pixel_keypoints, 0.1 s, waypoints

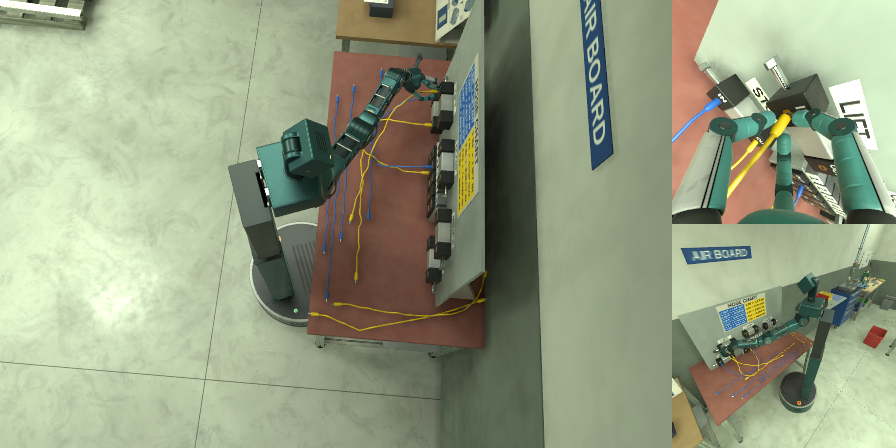R 394 -541 2160, 82 24 52, 21 72 -66, 25, tips 0 -21 153, 18 10 152, -18 10 152. Base. Camera 2122, 3 -30 -95

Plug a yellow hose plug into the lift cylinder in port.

R573283500592293501597305498t500499501i500500500m500500501 B500500500
